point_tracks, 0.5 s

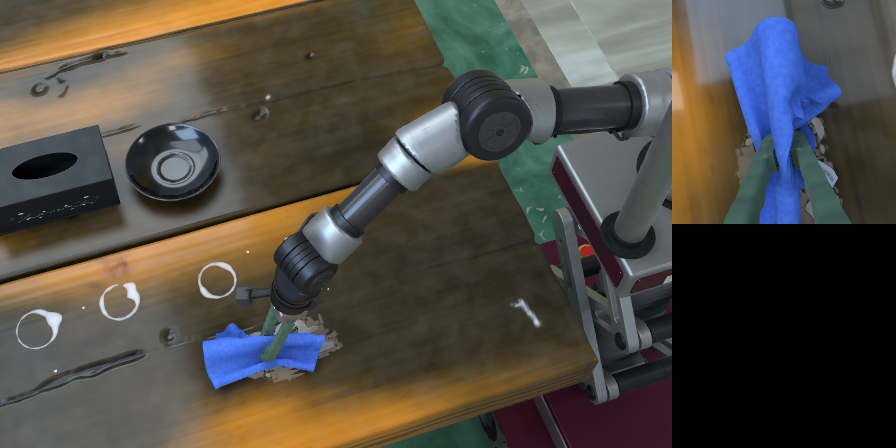R -115 208 1713, -27 58 77, -32 -81 50, 6. Camera 2354, 2 -52 -85
0: (283.0, 309.8, 1.621)
1: (268.6, 353.2, 1.707)
2: (264.2, 340.0, 1.720)

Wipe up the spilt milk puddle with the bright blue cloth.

0: (280.7, 309.8, 1.624)
1: (266.9, 353.3, 1.710)
2: (262.3, 339.4, 1.724)
